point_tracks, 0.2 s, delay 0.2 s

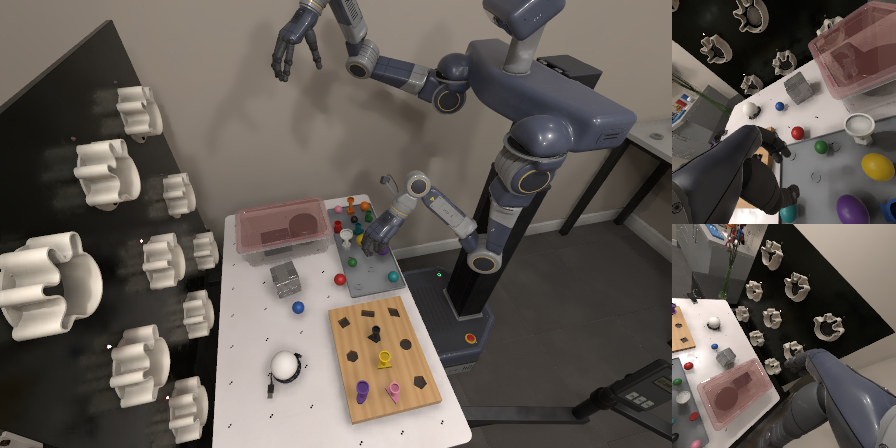R -91 -409 857, 3 71 70, -75 48 -45, 96, tips 15 -12 123, 21 106 124, 4 106 125, -13 107 122, -28 104 102. L 125 72 1001, 2 71 70, 84 -40 38, 39, tips 15 -20 124, 24 -74 125, 6 -74 125, -10 -40 66, -22 -39 60. Base. Camera 881, -3 -71 -70
0: (295.4, 17.4, 0.773)
1: (317.7, 64.0, 0.883)
2: (282.9, 75.6, 0.831)
3: (0.015, -0.012, 0.123)
4: (0.021, 0.106, 0.124)
5: (0.004, 0.106, 0.125)
6: (-0.013, 0.107, 0.122)
7: (-0.028, 0.104, 0.102)
10: (377.9, 218.3, 0.917)
11: (382.4, 242.1, 1.013)
12: (367.4, 250.1, 0.990)
13: (0.015, -0.020, 0.124)
14: (0.024, -0.074, 0.125)
15: (0.006, -0.074, 0.125)
16: (-0.010, -0.040, 0.066)
17: (-0.022, -0.039, 0.060)
base: (0.000, 0.000, 0.000)

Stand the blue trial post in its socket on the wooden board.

10: (379.1, 199.7, 0.990)
11: (383.8, 223.7, 1.085)
12: (369.5, 230.4, 1.065)
17: (-0.021, -0.039, 0.060)
